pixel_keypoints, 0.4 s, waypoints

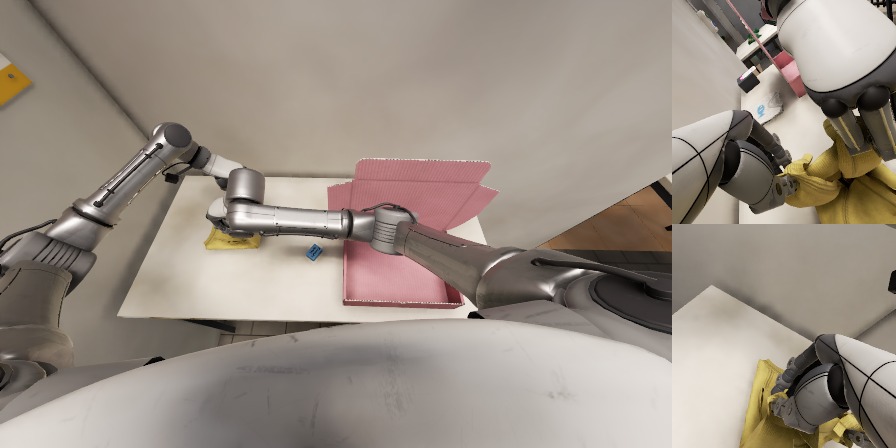R -304 19 668, 0 51 86, -97 -22 13, 0, tips 18 46 133, 26 61 135, 6 64 135, -11 58 131. L -302 -92 725, 1 51 86, -100 2 0, 1, tips 18 -44 132, 25 -61 135, 6 -61 135, -11 -57 131. Base. Camera 724, 0 -51 -86

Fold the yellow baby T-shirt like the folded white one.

R376480536395513532392512530t503525488i497484494m500490496r500499500 L385424536400462530403461530t502477489i498516493m500508497r500500500 B500500500
